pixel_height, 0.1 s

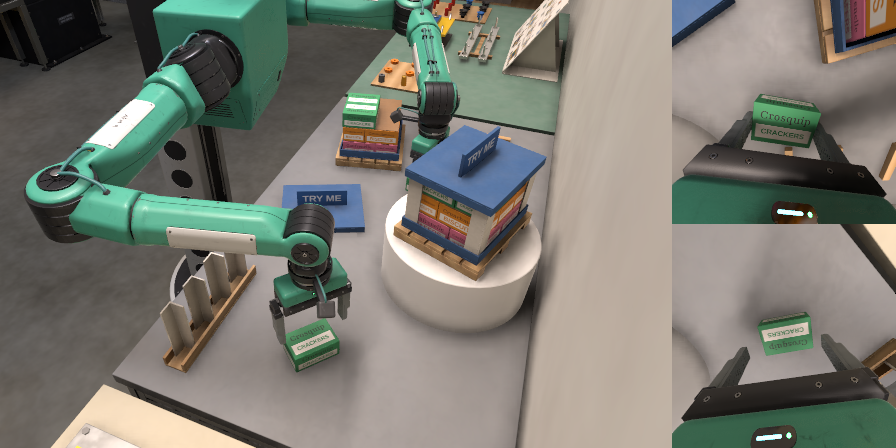R -40 698 536, 0 100 0, -89 0 -45, 106. L 225 726 1019, -1 100 1, 57 0 82, 84. Base. Camera 778, 0 66 75, 100 0 0

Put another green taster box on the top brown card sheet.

R311322081 L425157099500511500492 B500500500
